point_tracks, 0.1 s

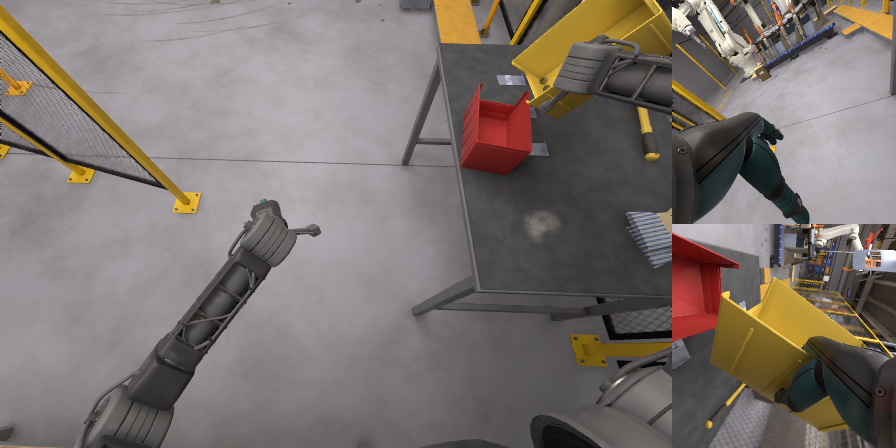R 591 -323 630, 87 18 45, -1 -92 39, 0, tips 14 37 124, 21 48 125, 5 49 123, -15 48 122. L -141 13 705, 0 41 91, 38 84 -38, 96, tips 15 12 123, 21 -106 124, 4 -106 125, -13 -107 122. Base. Camera 751, 0 -41 -91
0: (574.9, 52.9, 0.576)
1: (603.1, 80.6, 0.626)
2: (599.7, 74.2, 0.634)
3: (0.014, 0.037, 0.124)
4: (0.021, 0.048, 0.125)
5: (0.005, 0.049, 0.123)
6: (-0.015, 0.048, 0.122)
10: (267.7, 205.9, 0.595)
11: (285.6, 248.8, 0.683)
12: (271.2, 209.0, 0.727)
13: (0.015, 0.012, 0.123)
14: (0.021, -0.106, 0.124)
15: (0.004, -0.106, 0.125)
16: (-0.013, -0.107, 0.122)
base: (0.000, 0.000, 0.000)

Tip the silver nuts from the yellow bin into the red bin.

0: (575.2, 52.6, 0.575)
1: (604.6, 79.6, 0.624)
2: (601.2, 73.1, 0.632)
3: (0.021, 0.080, 0.099)
4: (0.018, 0.023, 0.111)
5: (0.005, 0.044, 0.120)
6: (-0.011, 0.038, 0.117)
10: (267.8, 205.6, 0.595)
11: (285.7, 248.5, 0.683)
12: (271.3, 208.7, 0.726)
